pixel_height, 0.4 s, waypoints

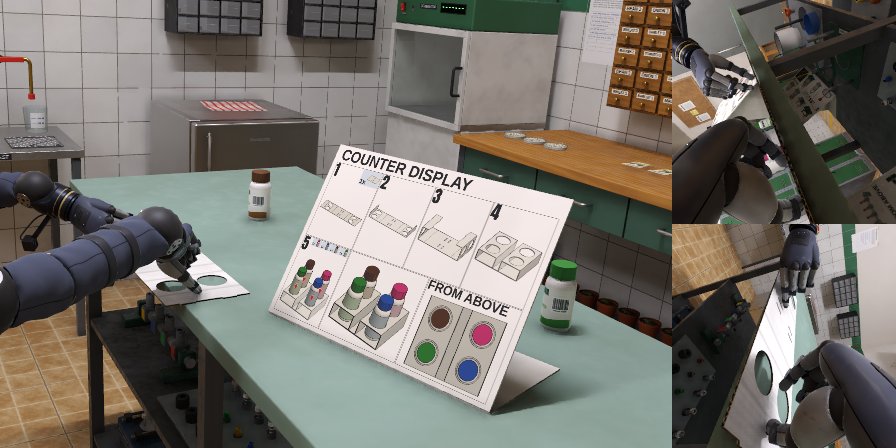R -220 489 1249, 41 79 45, -50 -22 84, 19, tips 13 23 124, 15 71 126, 6 43 74, -10 40 66, -22 39 60. L -359 500 1463, 80 39 45, -48 -2 88, 20, tips 14 -22 124, 14 -72 125, 6 -44 74, -10 -40 66, -21 -39 59. Base. Camera 510, 2 29 96, 100 -6 0

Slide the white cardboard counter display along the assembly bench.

R187282017500501502503t514498501i500500500m500500500l500500500 L140244004500500502498t501499500i501502500m500500498r500500499l500500500 B500500500
